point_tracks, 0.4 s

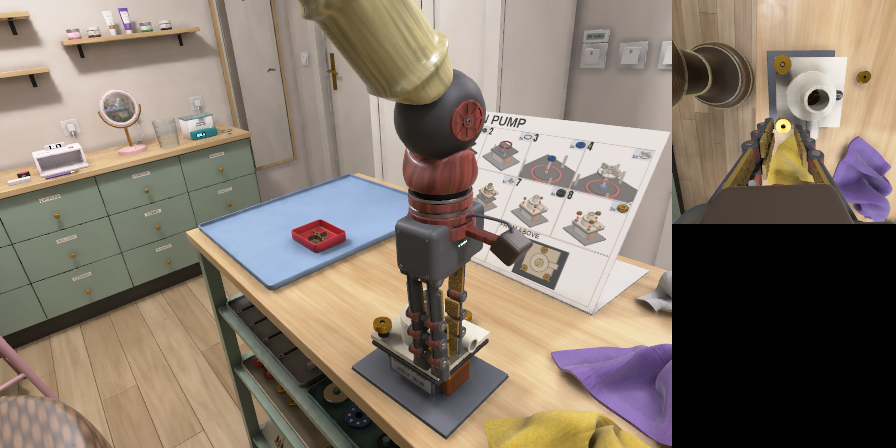R 127 148 518, 12 90 42, 74 -36 57, 32. Camera 466, -11 -90 -42
0: (440.1, 260.2, 0.467)
1: (428.2, 358.6, 0.503)
2: (454.0, 335.7, 0.532)

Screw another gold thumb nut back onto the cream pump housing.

0: (442.5, 259.3, 0.469)
1: (440.4, 356.1, 0.505)
2: (446.0, 335.0, 0.536)
